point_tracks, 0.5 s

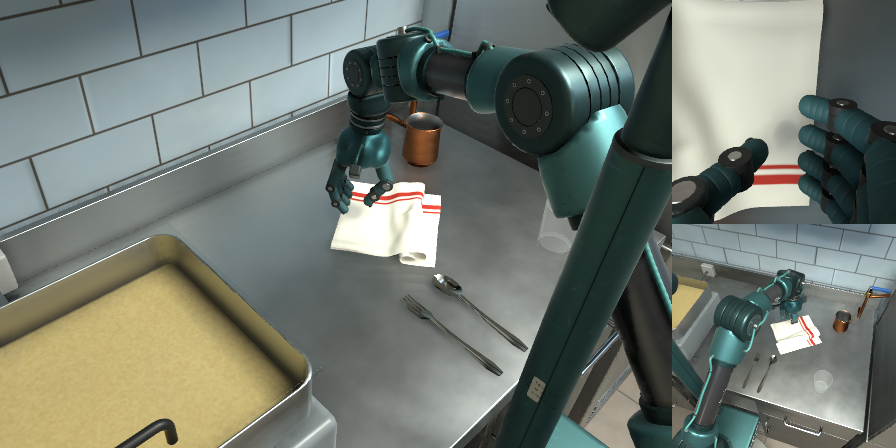R 40 -51 1081, -8 76 64, -98 -17 8, 21, tips 0 -21 144, 35 18 146, 12 18 147, -12 18 147, -35 19 146. Camera 697, 4 -77 -64
0: (363.8, 138.6, 1.004)
1: (367.9, 196.7, 1.079)
2: (345.6, 193.0, 1.083)
3: (0.000, -0.021, 0.144)
4: (0.035, 0.018, 0.146)
5: (0.012, 0.018, 0.147)
6: (-0.012, 0.018, 0.147)
7: (-0.035, 0.019, 0.146)

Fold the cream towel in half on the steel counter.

0: (362.8, 150.2, 1.019)
1: (366.9, 206.7, 1.094)
2: (344.9, 203.0, 1.098)
5: (0.012, 0.019, 0.147)
